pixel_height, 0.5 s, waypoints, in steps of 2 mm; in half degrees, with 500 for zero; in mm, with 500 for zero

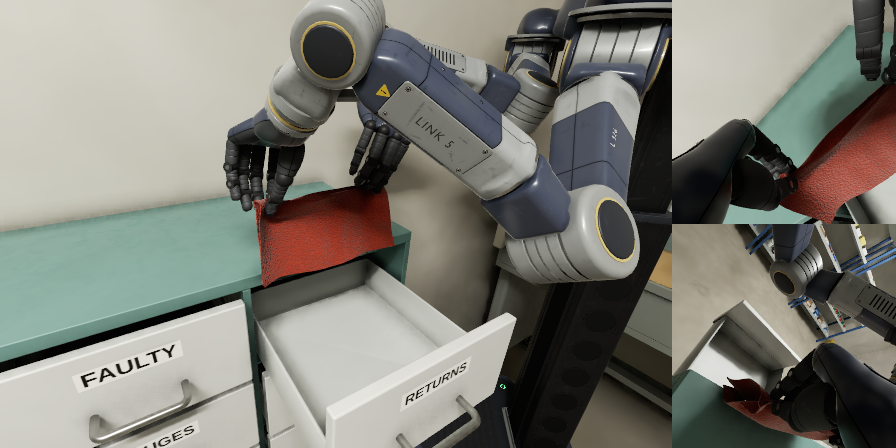R 63 167 519, -28 94 -17, 40 -5 -92, 0, tips 14 40 125, 22 52 126, 4 49 126, -12 47 122, -28 49 109. L -86 168 424, -21 98 0, 51 11 -85, 0, tips 16 -39 124, 22 -50 126, 5 -49 125, -12 -47 122, -27 -49 110. Camera 1285, 1 42 91, 100 -3 0

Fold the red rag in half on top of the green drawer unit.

R351197536507500487500t505536481i497477489m502488493l500500500 L254217536500500486500t503465481i496521490m500509495r500500500l500500500
